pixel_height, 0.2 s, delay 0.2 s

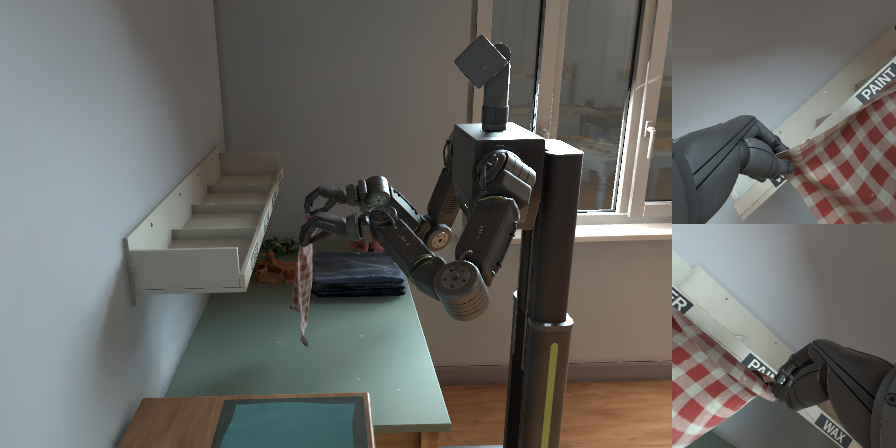R -86 491 1627, -71 70 0, -70 -71 1, 0, tips 15 36 102, 18 48 104, 3 47 105, -10 44 102, -24 45 92. L -85 488 1376, -71 69 12, 68 72 -12, 0, tips 10 -35 105, 18 -42 106, 2 -43 106, -10 -38 102, -23 -40 91. Base. Camera 867, -1 31 95, 100 2 0

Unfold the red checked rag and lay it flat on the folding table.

R306214367495516484500t499507497i499496499m500498499r500500500l500500500 L301244368t505483494i499511495m501506497r500500500l500500500 B500500500
